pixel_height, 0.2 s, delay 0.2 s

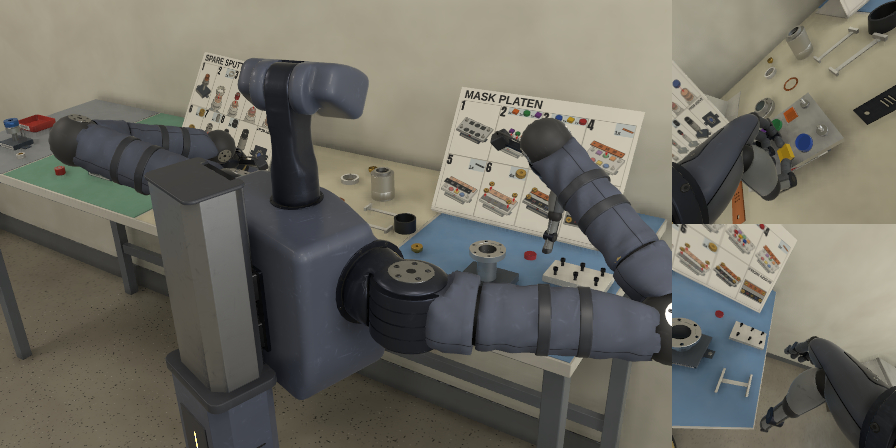R 357 589 1073, 0 100 0, 79 0 61, 96, tips 15 -12 123, 21 106 124, 4 106 125, -13 107 122, -28 104 102. L -210 746 1543, 0 100 -1, -57 -1 -82, 9, tips 18 -29 106, 18 -63 107, 6 -44 71, -10 -40 63, -21 -39 57. Base. Camera 785, -2 45 89, 100 5 0

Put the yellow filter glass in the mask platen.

Rt500500500 L261211038500500500491t500495499i501507498m500500495r500500495l500500497 B500500500
